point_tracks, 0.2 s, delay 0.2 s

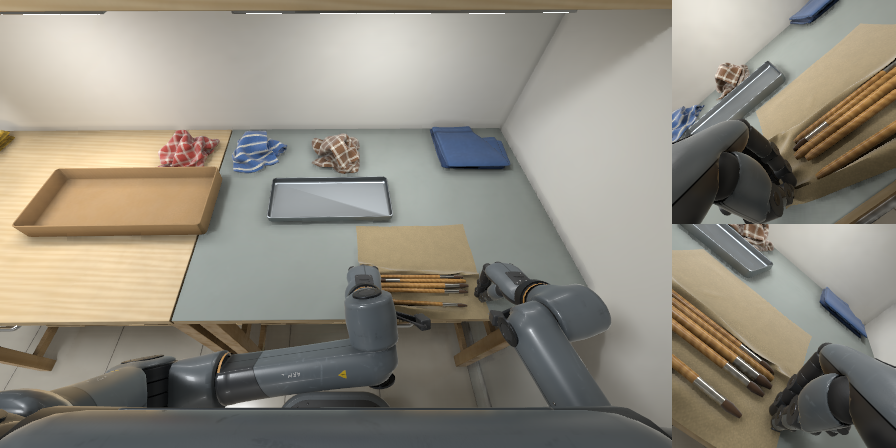R 329 158 641, 0 58 81, 0 -81 58, 0, tips 16 42 125, 24 50 125, 6 48 125, -13 40 66. L 68 164 639, 0 58 81, 0 81 -58, 0, tips 17 -46 120, 24 -55 123, 6 -53 121, -14 -43 56. Base. Head 0 54. Camera 630, 0 -58 -81
0: (507.9, 269.6, 0.543)
1: (482.9, 297.8, 0.635)
2: (480.2, 289.2, 0.647)
3: (0.016, 0.042, 0.125)
4: (0.024, 0.050, 0.125)
5: (0.006, 0.048, 0.125)
6: (-0.013, 0.040, 0.066)
10: (370.8, 272.6, 0.541)
11: (365.6, 300.6, 0.633)
12: (365.0, 292.0, 0.645)
13: (0.017, -0.046, 0.120)
14: (0.024, -0.055, 0.123)
15: (0.006, -0.053, 0.121)
16: (-0.014, -0.043, 0.056)
base: (0.000, 0.000, 0.000)
head: (0.000, 0.949)

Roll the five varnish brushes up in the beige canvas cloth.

0: (508.5, 269.2, 0.543)
1: (483.4, 297.5, 0.635)
2: (480.7, 289.0, 0.647)
3: (0.020, 0.067, 0.115)
4: (0.023, 0.039, 0.120)
5: (0.006, 0.038, 0.119)
6: (-0.013, 0.040, 0.061)
10: (370.4, 271.7, 0.542)
11: (365.1, 299.9, 0.633)
12: (364.6, 291.3, 0.645)
13: (0.019, -0.054, 0.117)
14: (0.024, -0.049, 0.121)
15: (0.006, -0.051, 0.120)
16: (-0.013, -0.042, 0.057)
